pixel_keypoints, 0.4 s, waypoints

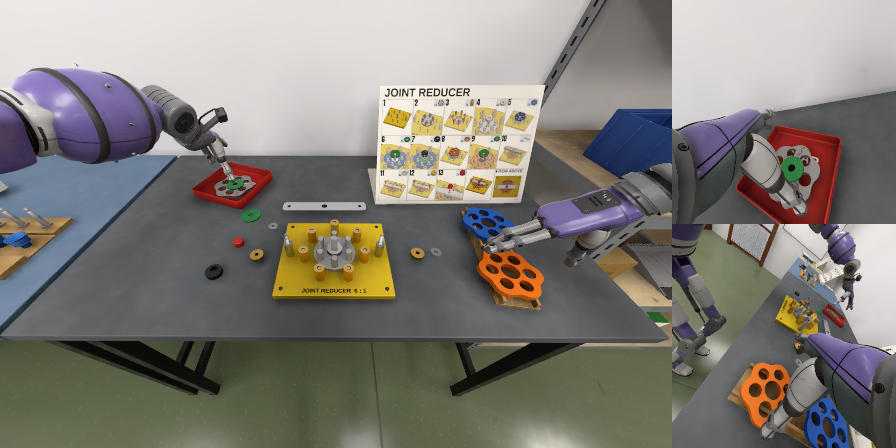R 367 61 406, 2 71 71, -99 -8 11, 96, tips 15 -7 124, 27 143 98, 4 133 118, -10 35 63. L -298 -158 625, 20 62 76, 42 65 -63, 96, tips 14 7 124, 27 -143 98, 4 -135 117, -10 -35 63. Base. Head 0 45. Camera 418, 0 -71 -71

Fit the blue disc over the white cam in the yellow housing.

R724440656715534580650499645t500499500i500501499m500500500r500500501 L365354501t500501500i500499497m500500500r500500500 E501500
